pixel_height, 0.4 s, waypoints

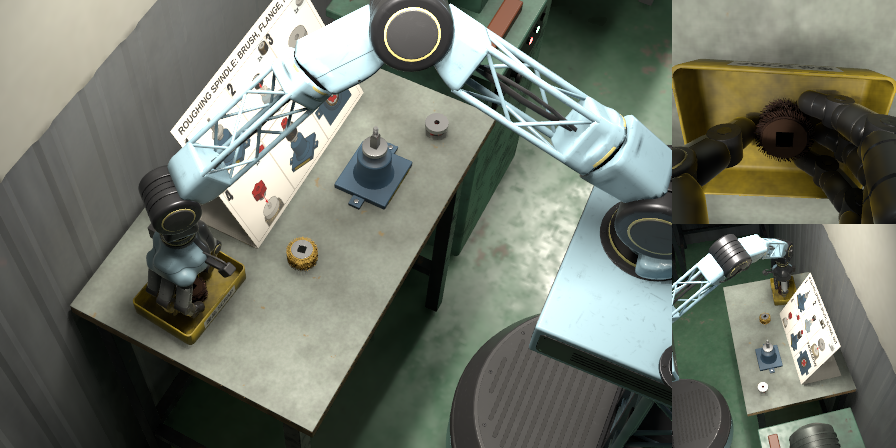R -263 1619 890, 0 100 -1, -54 -1 -84, 52, tips 0 -38 176, 30 21 178, 0 38 178, -30 21 178. Camera 1656, 0 85 53, 100 0 0

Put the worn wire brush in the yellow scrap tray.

R190287035500500500504t500497500i500501500m500502500r500502500
